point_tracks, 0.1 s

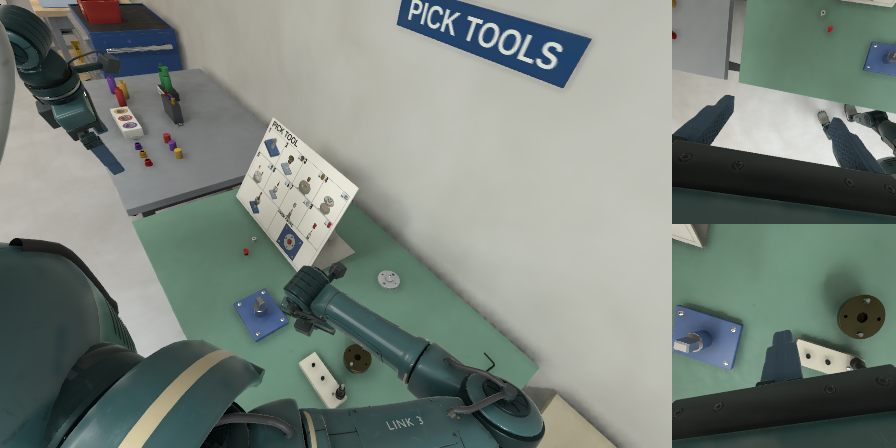R -45 215 716, 0 52 85, 92 34 -21, 0. L -435 -147 628, -2 51 86, 54 73 -42, 110. Base. Camera 747, 11 -73 -68
0: (310.3, 305.0, 0.613)
1: (309.9, 320.2, 0.718)
2: (318.3, 324.0, 0.714)
10: (62.6, 92.1, 0.524)
11: (115.2, 168.2, 0.601)
12: (97.8, 124.9, 0.655)
base: (0.000, 0.000, 0.000)

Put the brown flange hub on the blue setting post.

0: (320.4, 310.6, 0.607)
1: (309.5, 321.6, 0.715)
2: (335.2, 332.2, 0.704)
